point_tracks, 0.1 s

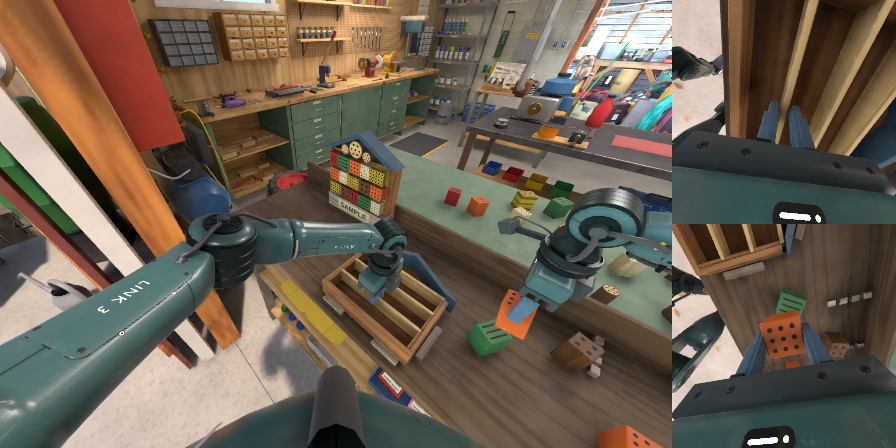R 341 150 435, 0 76 65, 71 -46 53, 48. L 105 187 609, 0 77 64, 72 -45 54, 17. Base. Head 0 40. Camera 584, 0 -77 -64
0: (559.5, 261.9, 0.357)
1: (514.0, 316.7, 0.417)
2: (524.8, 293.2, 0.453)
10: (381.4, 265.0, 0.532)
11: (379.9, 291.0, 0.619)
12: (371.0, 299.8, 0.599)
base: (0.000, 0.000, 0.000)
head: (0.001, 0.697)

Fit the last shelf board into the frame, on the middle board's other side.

0: (559.7, 261.6, 0.356)
1: (515.0, 314.7, 0.419)
2: (524.2, 294.6, 0.450)
10: (383.1, 255.4, 0.512)
11: (381.3, 283.7, 0.598)
12: (372.2, 292.5, 0.578)
